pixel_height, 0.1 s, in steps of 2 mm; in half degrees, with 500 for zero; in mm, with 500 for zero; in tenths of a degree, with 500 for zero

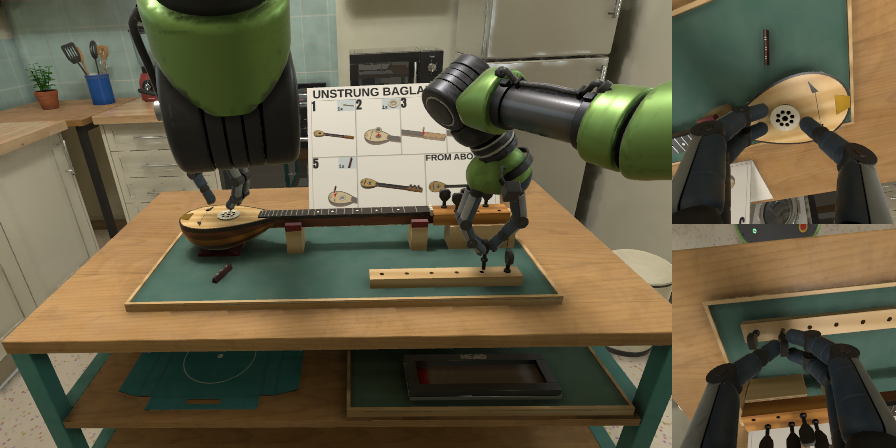R 219 325 580, -5 100 0, -100 -5 3, 4, tips 0 -11 144, 12 11 146, -12 9 146. L -219 284 710, 0 100 0, -92 0 39, 34, tips 0 26 145, 12 -25 146, -12 -25 147. Base. Camera 1289, -2 44 90, 100 5 0

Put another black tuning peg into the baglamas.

R485232488500493500496t500505498i500495498m500495498 L221196502500500500499t500500500i500500500m500500500 B500500500
